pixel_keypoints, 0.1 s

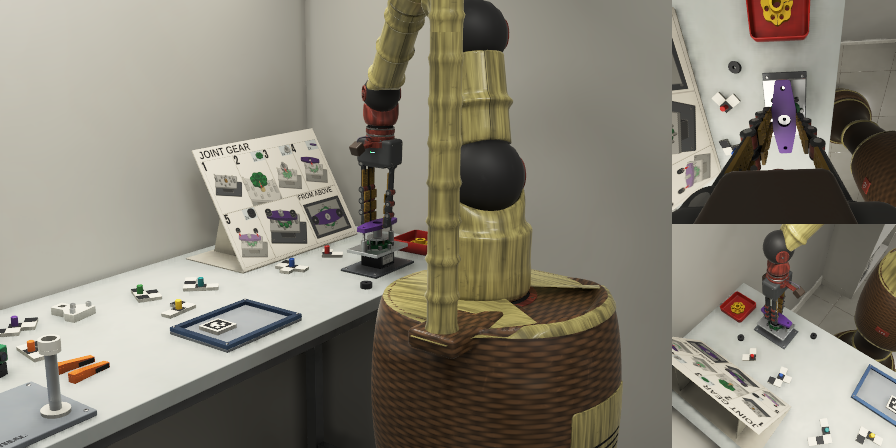R 94 -16 1994, -1 97 26, 78 17 -60, 37. Camera 599, -1 -97 -25

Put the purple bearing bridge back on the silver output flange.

R541410500533485498549490501
